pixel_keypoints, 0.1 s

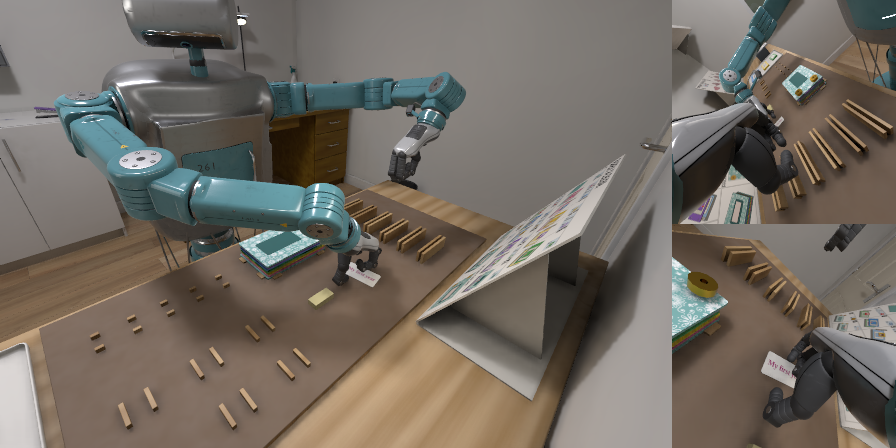R 43 109 635, -4 85 52, 77 -31 56, 30, tips 16 16 107, 16 79 107, 6 43 74. L 160 -101 738, -3 86 51, 70 -35 63, 2, tips 18 -35 106, 18 -59 108, 6 -44 74. Base. Camera 1230, 4 -86 -52

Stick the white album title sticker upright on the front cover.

R524506500509587495529569504t500500500i500500500m500500500 L572362500t500500500i500500500m499500500
